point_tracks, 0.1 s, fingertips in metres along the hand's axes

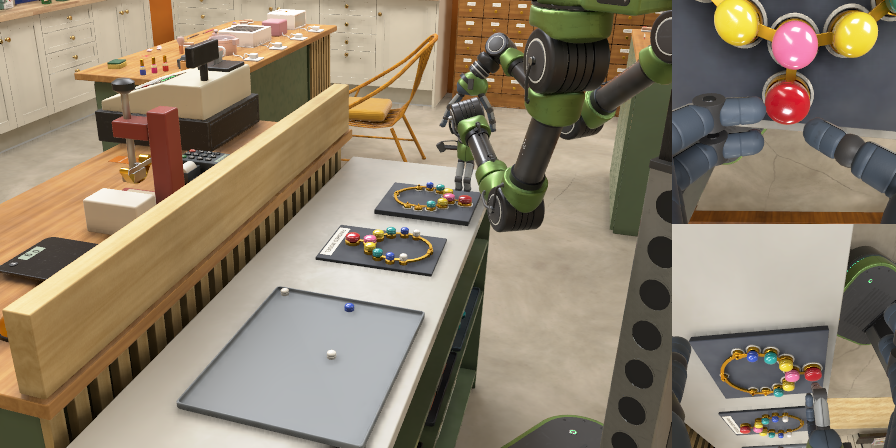R 392 -295 2174, -8 98 17, 95 13 -30, 126, tips 0 -75 146, 12 74 147, -12 74 147. L 351 -95 1991, -1 92 39, 33 -36 87, 23, tips 0 21 130, 12 -19 131, -12 -19 130. Base. Camera 1608, 0 -91 -41
0: (471.7, 82.6, 2.154)
1: (442.8, 121.4, 2.196)
2: (492.0, 125.8, 2.153)
3 thumb: (0.000, -0.075, 0.146)
4 index: (0.012, 0.074, 0.147)
5 middle: (-0.012, 0.074, 0.147)
10: (467.8, 145.5, 1.944)
11: (465.6, 185.4, 2.010)
12: (462.8, 190.5, 1.972)
13 thumb: (0.000, 0.021, 0.130)
14 index: (0.012, -0.019, 0.131)
15 middle: (-0.012, -0.019, 0.130)
base: (0.000, 0.000, 0.000)

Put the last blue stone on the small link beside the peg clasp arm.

0: (471.7, 82.6, 2.154)
1: (442.7, 121.4, 2.196)
2: (491.9, 125.8, 2.152)
10: (463.4, 147.5, 1.919)
11: (460.8, 188.0, 1.984)
12: (459.1, 193.2, 1.947)
13 thumb: (0.000, 0.020, 0.130)
